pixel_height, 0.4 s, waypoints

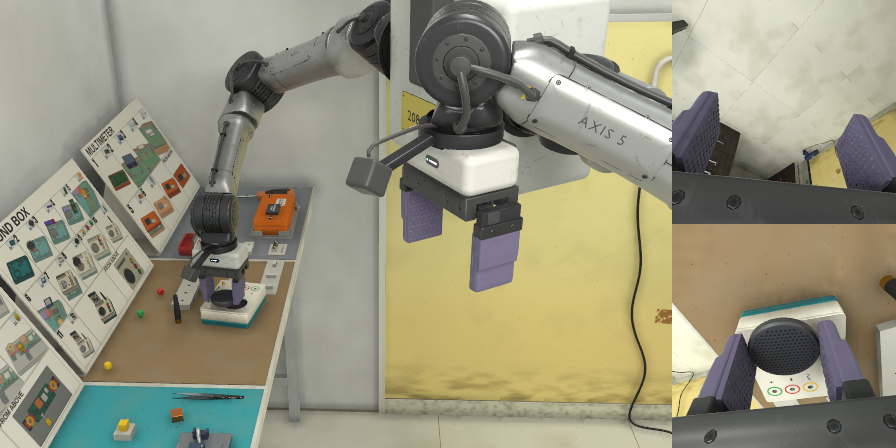R -238 772 1338, 0 100 0, -97 0 24, 52. L 98 316 619, 0 100 0, -46 0 89, 94. Base. Camera 847, -1 42 91, 100 2 0

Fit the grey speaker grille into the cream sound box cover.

R234292061500499500490 L454247532500500500500 B500500500
